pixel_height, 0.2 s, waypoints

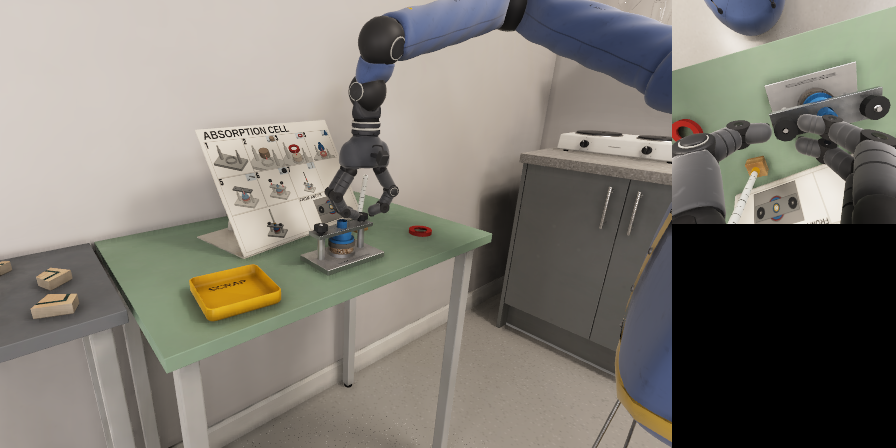R 62 272 845, -1 100 0, -93 -1 -36, 29, tips 0 -26 159, 15 25 160, -15 25 160. Base. Camera 359, 0 33 94, 100 -1 0

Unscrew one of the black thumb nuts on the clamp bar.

R361215087500550500500t500500500i500500500m500500500 B500500500
